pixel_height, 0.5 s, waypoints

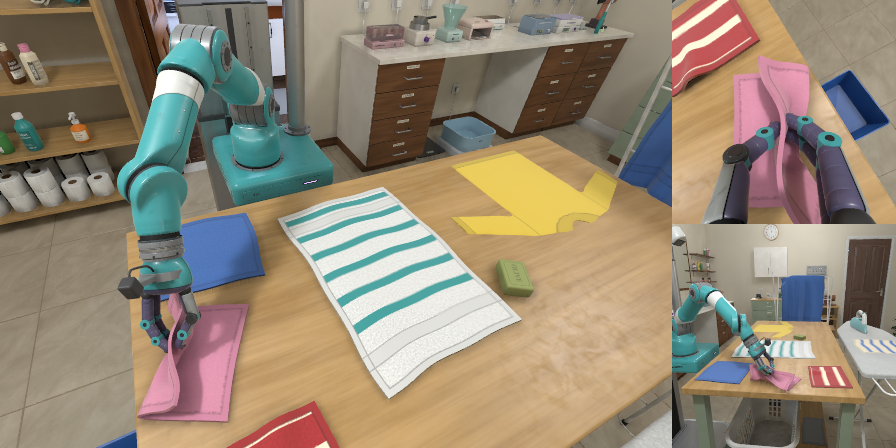R -219 487 273, 12 80 -59, -99 13 -2, 1, tips 0 -9 124, 10 6 124, -10 8 125. Camera 542, 3 67 75, 100 -5 0

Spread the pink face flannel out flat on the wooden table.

R188339053500500525499t500510496i500493497m500491496
